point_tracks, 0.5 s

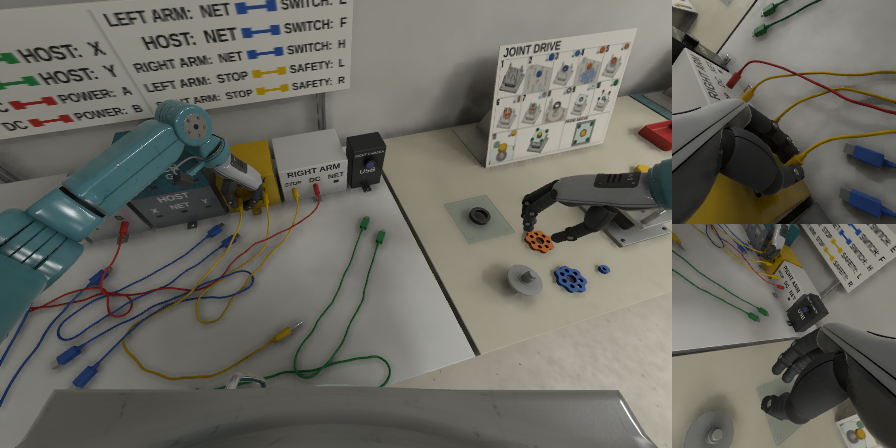R 356 8 450, 0 57 82, -77 -53 37, 28, tips 16 26 125, 24 68 125, 6 69 125. L -227 -49 632, -35 56 75, -91 -1 -41, 11, tips 17 -33 124, 23 -59 126, 10 -59 126. Base. Head 0 55. Camera 547, 0 -57 -82
0: (603.2, 177.6, 0.351)
1: (559.5, 235.4, 0.441)
2: (529.9, 220.4, 0.459)
3: (0.016, 0.026, 0.125)
4: (0.024, 0.068, 0.125)
5: (0.006, 0.069, 0.125)
10: (244.5, 166.1, 0.542)
11: (233.0, 202.3, 0.625)
12: (246.7, 202.8, 0.638)
13: (0.017, -0.033, 0.124)
14: (0.023, -0.059, 0.126)
15: (0.010, -0.059, 0.126)
base: (0.000, 0.000, 0.000)
head: (0.001, 0.965)

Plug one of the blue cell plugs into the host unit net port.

0: (603.8, 177.7, 0.351)
1: (559.9, 235.5, 0.441)
2: (530.2, 220.5, 0.458)
3: (0.016, 0.025, 0.124)
5: (0.007, 0.069, 0.125)
10: (200.8, 170.8, 0.448)
11: (196.0, 214.9, 0.532)
12: (222.0, 213.0, 0.550)
13: (0.015, -0.025, 0.124)
14: (0.023, -0.068, 0.126)
15: (0.007, -0.068, 0.125)
